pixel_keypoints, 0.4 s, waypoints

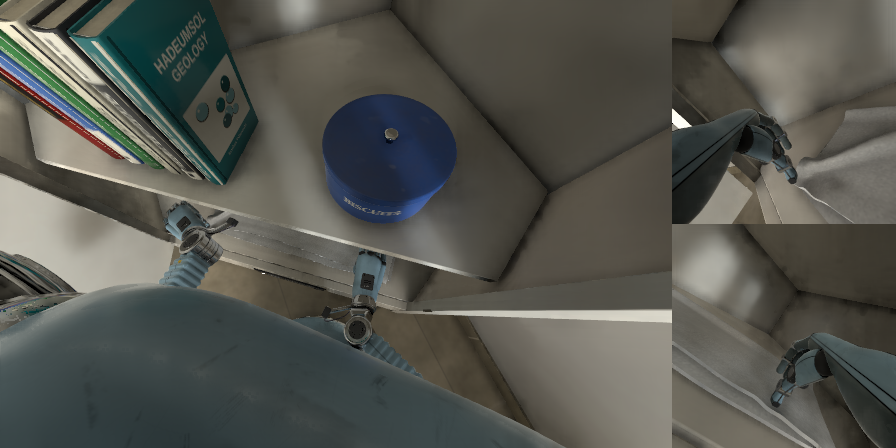R 80 98 710, 0 -2 100, 24 -97 -2, 39, tips 16 61 127, 24 117 127, 7 117 127, -11 118 122, -27 120 106. L -444 -15 728, -7 20 98, 77 63 -8, 39, tips 16 -61 127, 25 -117 127, 6 -117 127, -11 -118 122, -27 -120 106. Camera 954, 0 -36 -93

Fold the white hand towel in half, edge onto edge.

R529556501522560501526529501t500499500i500500500m500500500r500499501l500500499 L349478489371497495362478488t500500500i500500500m500500500r500500500l500500500
